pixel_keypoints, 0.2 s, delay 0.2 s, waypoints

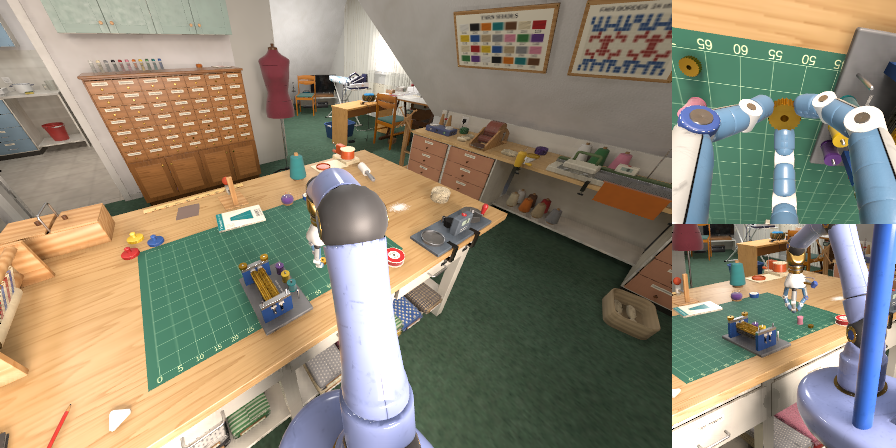R -43 113 791, 0 80 60, -97 14 -19, 20, tips 0 -18 146, 16 8 146, -16 9 146. Camera 689, 0 -80 -60

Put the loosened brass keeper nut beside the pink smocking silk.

R492504539496547531489547542t501512494i481490489m513493493
